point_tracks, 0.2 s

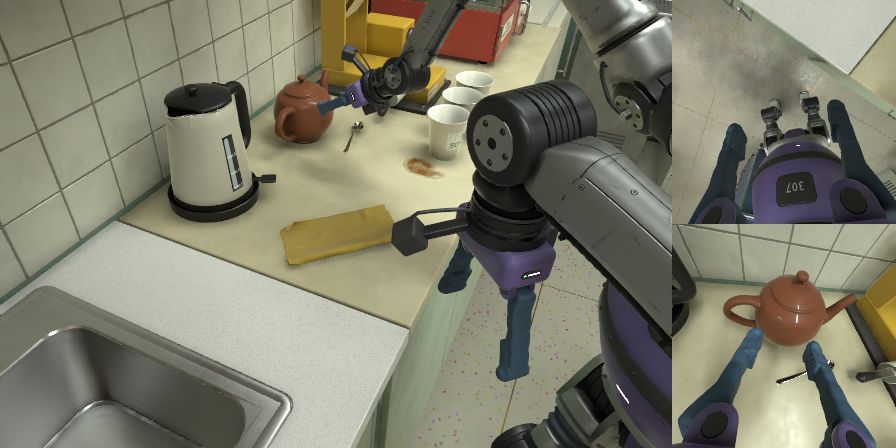R -1 -260 1130, -62 6 78, 69 -44 58, 52. L 143 96 519, 0 78 62, -31 -59 74, 100. Camera 623, 0 -78 -62
0: (372.2, 87.0, 1.035)
1: (323.0, 107.2, 1.109)
2: (346.0, 96.9, 1.150)
10: (504.1, 225.5, 0.445)
11: (450.7, 279.5, 0.564)
12: (514.2, 368.6, 0.475)

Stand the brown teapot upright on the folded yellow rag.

0: (364.3, 100.1, 1.034)
1: (315.7, 119.2, 1.108)
2: (336.2, 102.1, 1.144)
10: (503.9, 225.8, 0.445)
11: (450.6, 279.6, 0.564)
12: (514.0, 368.8, 0.475)
